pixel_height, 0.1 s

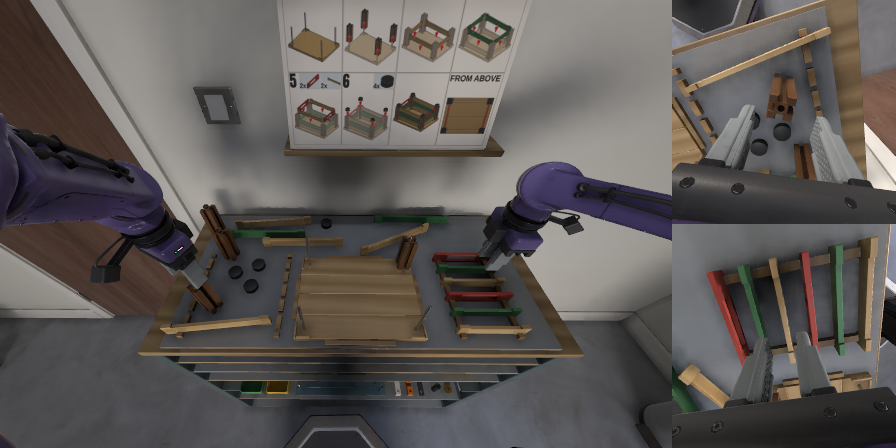R 354 460 326, 0 100 0, -1 0 -100, 26. L -306 432 271, 0 100 0, -90 0 45, 58. Base. Camera 592, 0 72 69, 100 0 0

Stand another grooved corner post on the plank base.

R489258132 L191278141500501500500 B500500500
